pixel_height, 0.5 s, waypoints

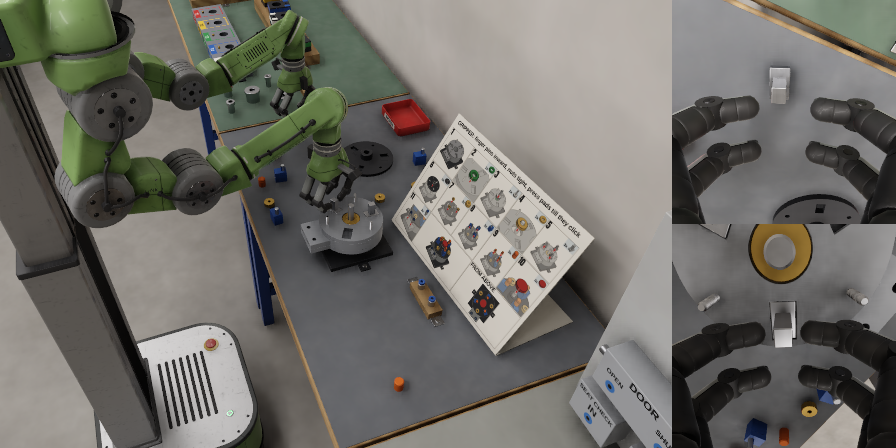R -23 926 1022, 0 100 0, -66 0 -75, 23, tips 18 -20 130, 18 19 131, -18 18 130, -18 -18 130. L -115 959 1419, 0 100 0, 77 0 64, 33, tips 19 25 131, 18 -25 131, -18 -25 131, -18 25 131. Base. Camera 1012, 0 70 72, 100 1 0

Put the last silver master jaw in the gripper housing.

R327191116500500500501t500500500i500500500m500501501r500499501 L296114053500500500501i500500500m500500500r500500500 B500500500
